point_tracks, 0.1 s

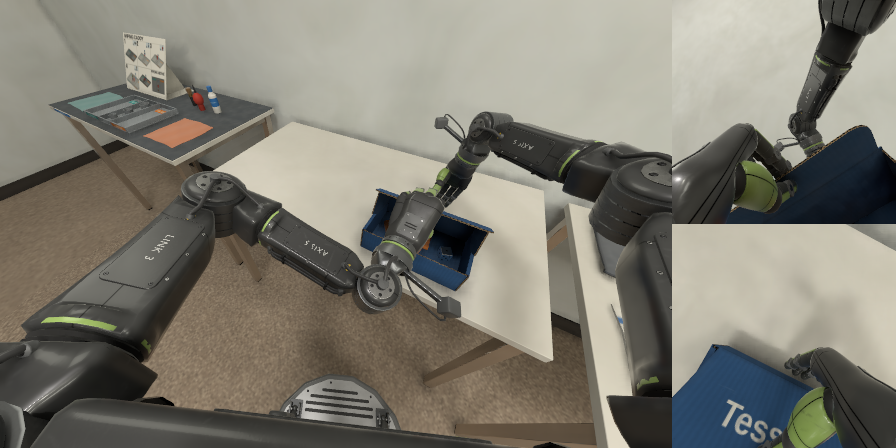R 268 -65 644, -52 81 28, 42 -5 91, 96, tips 15 -8 123, 21 106 124, 4 106 125, -12 107 122, -28 105 102. L 195 -32 457, 49 -24 84, -26 88 41, 0, tips 15 -36 124, 21 -49 125, 5 -50 124, -13 -49 122, -28 -50 110. Base. Head 5 48. Camera 1353, 0 -67 -75
0: (456.1, 163.8, 0.611)
1: (427.2, 199.5, 0.592)
2: (428.7, 201.3, 0.697)
3: (0.015, -0.008, 0.123)
4: (0.021, 0.106, 0.124)
5: (0.004, 0.106, 0.125)
6: (-0.012, 0.107, 0.122)
7: (-0.028, 0.105, 0.102)
10: (420.9, 221.2, 0.356)
11: (428.6, 211.7, 0.461)
12: (432.9, 202.8, 0.453)
13: (0.015, -0.036, 0.124)
14: (0.021, -0.049, 0.125)
15: (0.005, -0.050, 0.124)
16: (-0.013, -0.049, 0.122)
17: (-0.028, -0.050, 0.110)
base: (0.000, 0.000, 0.000)
head: (0.088, 0.839)

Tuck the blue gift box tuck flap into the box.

0: (456.2, 163.8, 0.611)
1: (427.3, 199.5, 0.592)
2: (428.8, 201.3, 0.697)
3: (0.015, -0.012, 0.123)
4: (0.020, 0.106, 0.124)
10: (417.1, 229.5, 0.365)
11: (427.3, 215.4, 0.467)
12: (431.4, 206.8, 0.458)
13: (0.018, -0.059, 0.115)
14: (0.020, -0.038, 0.121)
15: (0.004, -0.048, 0.123)
16: (-0.012, -0.046, 0.120)
17: (-0.027, -0.047, 0.109)
